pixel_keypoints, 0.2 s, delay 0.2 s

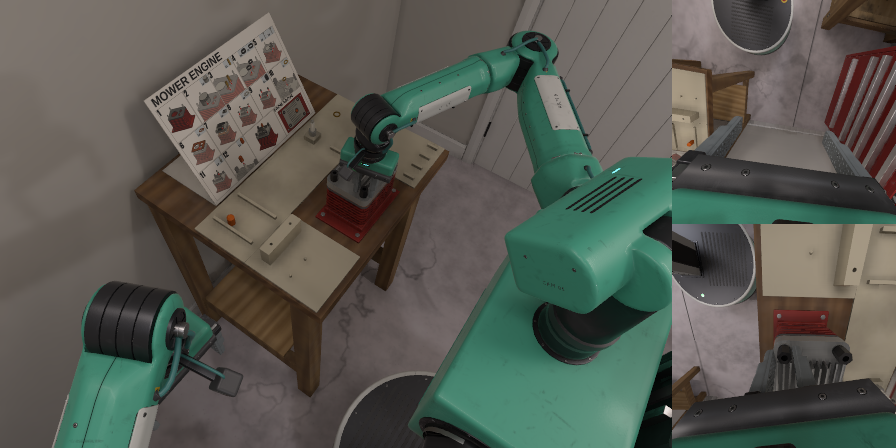R 63 -78 1034, -5 55 83, -92 -35 18, 24. L -200 209 622, -4 55 83, -57 67 -47, 110. Base. Camera 971, 4 -55 -83

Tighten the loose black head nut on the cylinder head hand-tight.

R533391500535440511519451490 L325689500 B500500500
